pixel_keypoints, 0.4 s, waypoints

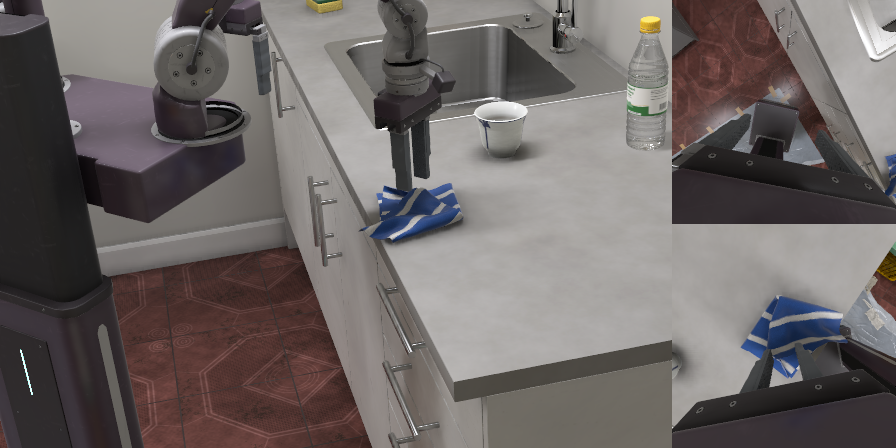R 118 -74 1720, 9 88 46, -60 42 -68, 38. L -173 -247 1951, 8 89 46, 83 19 -52, 110. Camera 787, -9 -89 -46

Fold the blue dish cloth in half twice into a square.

R571350507585446506566467507 L392188500430295500372281500
